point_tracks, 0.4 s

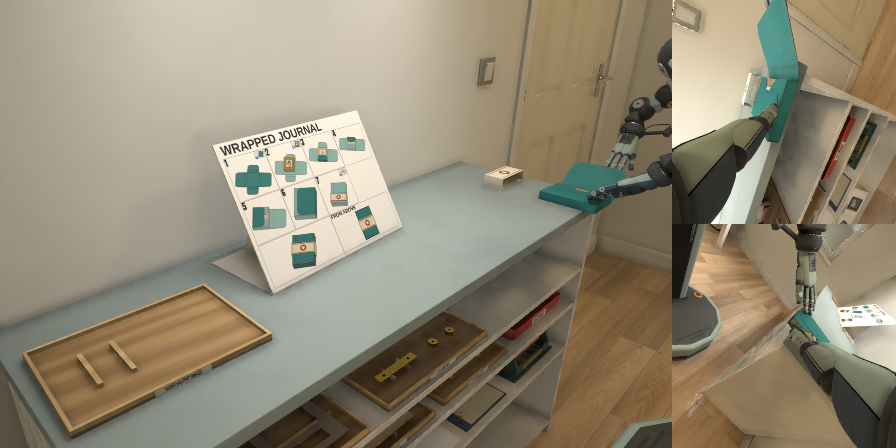R 843 -146 1587, 0 92 40, -71 28 -64, 24, tips 47 87 63, 22 119 84, 4 128 87, -15 122 81. L 719 -24 1351, -26 94 23, 57 34 -75, 25, tips 47 -87 62, 22 -120 83, 4 -129 86, -15 -122 81. Base. Camera 1397, 0 -91 -40
0: (629.8, 133.4, 1.539)
1: (623.5, 171.7, 1.601)
2: (618.0, 175.0, 1.573)
3: (0.047, 0.087, 0.063)
4: (0.022, 0.119, 0.084)
5: (0.004, 0.128, 0.087)
6: (-0.015, 0.122, 0.081)
10: (639.7, 167.3, 1.324)
11: (629.9, 216.2, 1.335)
12: (612.7, 210.4, 1.368)
13: (0.047, -0.087, 0.062)
14: (0.022, -0.120, 0.083)
15: (0.004, -0.129, 0.086)
16: (-0.015, -0.122, 0.081)
base: (0.000, 0.000, 0.000)

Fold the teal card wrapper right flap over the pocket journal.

0: (629.7, 127.6, 1.522)
1: (623.4, 166.6, 1.584)
2: (617.8, 169.8, 1.555)
4: (0.023, 0.120, 0.082)
5: (0.003, 0.130, 0.085)
6: (-0.015, 0.124, 0.080)
10: (639.6, 167.4, 1.324)
11: (629.6, 216.2, 1.335)
12: (613.0, 210.7, 1.367)
16: (-0.015, -0.121, 0.082)
